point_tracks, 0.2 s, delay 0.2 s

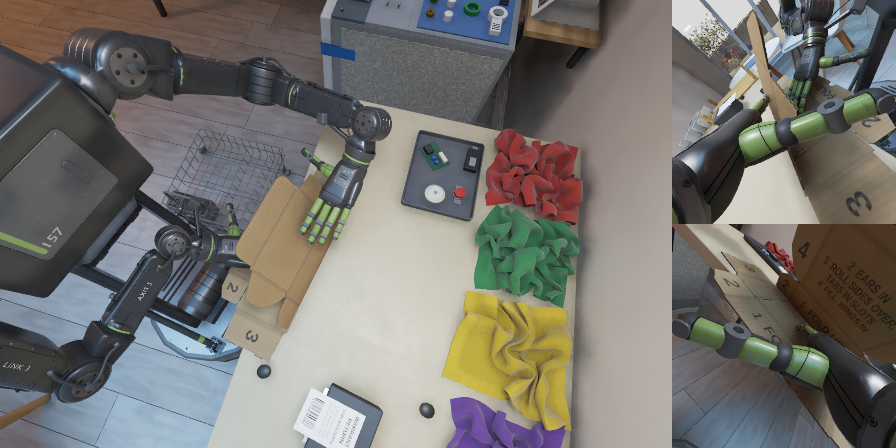R -190 79 888, 26 35 90, 96 -13 -23, 96, tips 122 1 32, 24 143 97, 2 154 101, -22 144 98, -38 124 84. L -9 -37 823, -7 47 88, 53 -73 43, 96, tips 122 -2 33, 28 -150 88, 5 -153 102, -18 -145 97, -39 -124 84. Base. Camera 1615, -1 -37 -93
0: (236.1, 239.5, 0.781)
1: (239.8, 256.6, 0.902)
2: (281.5, 251.4, 0.875)
3: (0.122, 0.001, 0.032)
4: (0.024, 0.143, 0.097)
5: (0.002, 0.154, 0.101)
6: (-0.022, 0.144, 0.098)
7: (-0.038, 0.124, 0.084)
10: (334.2, 177.4, 0.717)
11: (343.7, 190.4, 0.848)
12: (317.5, 225.4, 0.797)
13: (0.122, -0.002, 0.033)
14: (0.028, -0.150, 0.088)
15: (0.005, -0.153, 0.102)
16: (-0.018, -0.145, 0.097)
17: (-0.039, -0.124, 0.084)
base: (0.000, 0.000, 0.000)

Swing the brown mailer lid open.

0: (238.3, 241.0, 0.790)
1: (238.1, 258.1, 0.909)
2: (280.5, 253.1, 0.890)
3: (0.121, 0.001, 0.031)
4: (0.032, 0.138, 0.104)
5: (0.014, 0.141, 0.113)
6: (-0.009, 0.149, 0.092)
10: (318.3, 180.4, 0.747)
11: (329.8, 192.6, 0.878)
12: (303.6, 226.3, 0.827)
13: (0.122, 0.000, 0.032)
14: (0.030, -0.149, 0.091)
15: (0.005, -0.156, 0.098)
16: (-0.017, -0.145, 0.097)
17: (-0.039, -0.125, 0.083)
